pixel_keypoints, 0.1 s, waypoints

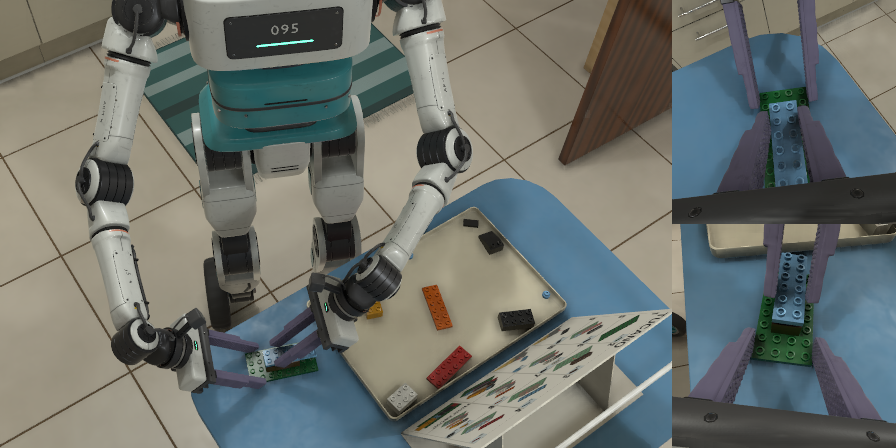R -152 261 1573, 69 26 68, 24 80 -55, 62. L -101 233 1555, -67 55 50, -25 -80 55, 31. Base. Camera 1462, 3 -57 -82

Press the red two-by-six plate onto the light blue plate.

R367694502414683500421735504 L487645509444685504447699515 B500500500
